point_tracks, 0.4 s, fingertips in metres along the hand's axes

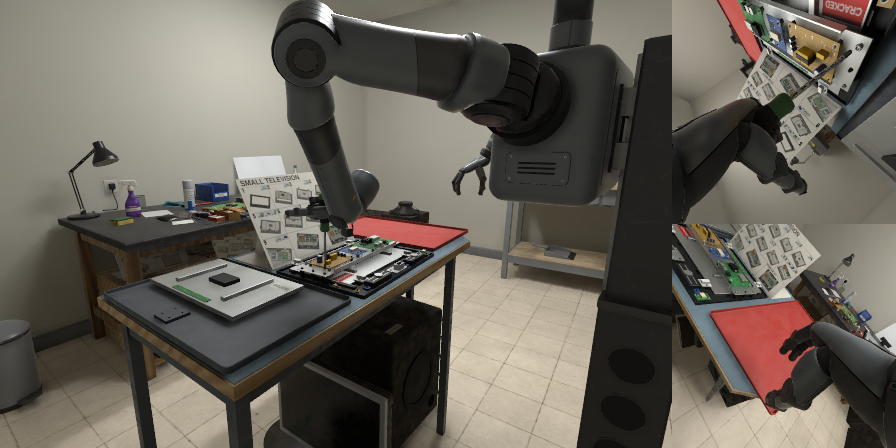R 507 -124 1379, 1 98 21, -98 -4 22, 63, tips 16 7 123, 27 86 125, 6 86 125, -16 86 121. L -93 -25 947, -94 14 32, -33 -4 -94, 30, tips 17 6 124, 24 -40 68, 6 -41 67, -13 -36 59. Base. Camera 370, -1 -98 -22
0: (470.6, 158.4, 1.353)
1: (480.0, 190.6, 1.370)
2: (457.1, 190.2, 1.388)
3 thumb: (0.016, 0.007, 0.123)
4 index: (0.027, 0.086, 0.125)
5 middle: (0.006, 0.086, 0.125)
6 ring: (-0.016, 0.086, 0.121)
10: (342.6, 206.0, 0.909)
11: (295.1, 212.6, 0.924)
12: (303.2, 213.9, 0.971)
13 thumb: (0.017, 0.006, 0.124)
14 index: (0.024, -0.040, 0.068)
15 middle: (0.006, -0.041, 0.067)
16 ring: (-0.013, -0.036, 0.059)
base: (0.000, 0.000, 0.000)

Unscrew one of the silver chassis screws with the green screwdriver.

0: (470.6, 158.4, 1.354)
1: (479.9, 190.6, 1.371)
2: (457.2, 190.3, 1.388)
3 thumb: (0.017, 0.008, 0.123)
4 index: (0.027, 0.085, 0.125)
5 middle: (0.006, 0.087, 0.125)
10: (339.7, 207.8, 0.894)
11: (296.5, 211.6, 0.944)
12: (309.4, 213.3, 0.985)
14 index: (0.024, -0.041, 0.066)
15 middle: (0.006, -0.042, 0.061)
16 ring: (-0.013, -0.038, 0.058)
base: (0.000, 0.000, 0.001)
